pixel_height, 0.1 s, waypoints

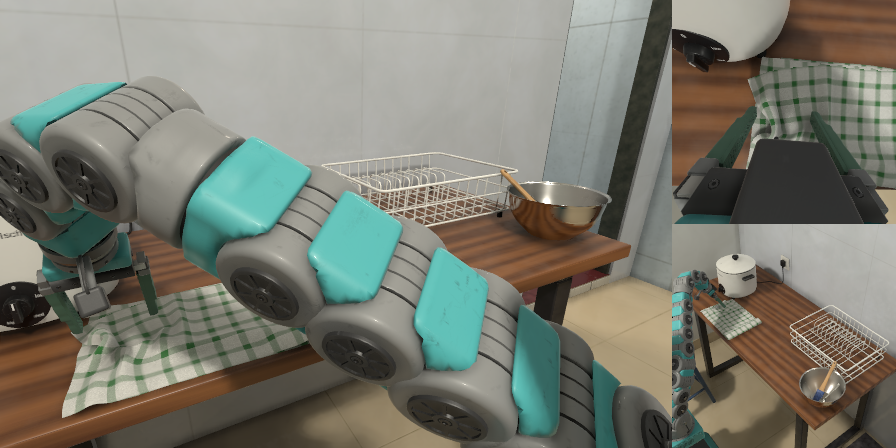R -299 291 452, -18 88 44, 90 -3 43, 80. Camera 341, 0 34 94, 100 1 0

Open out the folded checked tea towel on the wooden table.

R107317050499500499476
